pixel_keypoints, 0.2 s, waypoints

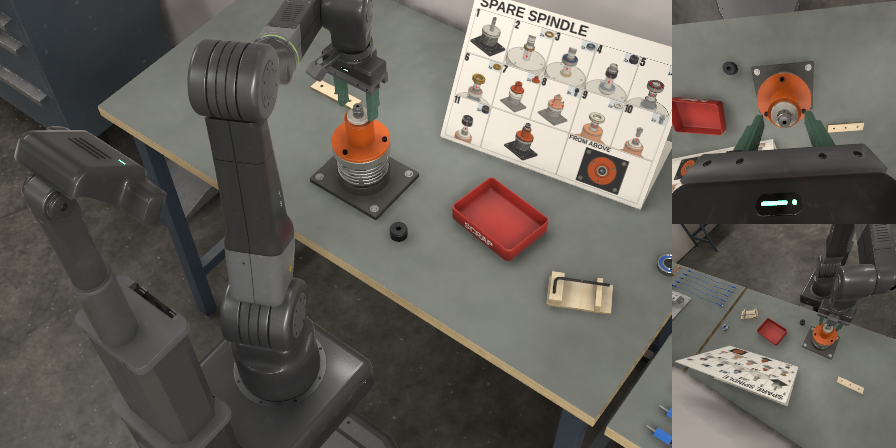R 40 -215 1629, 8 62 78, -77 -46 45, 58. Base. Camera 1349, -9 -62 -78

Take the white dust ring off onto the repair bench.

R516257507537344507504318506 B500500500
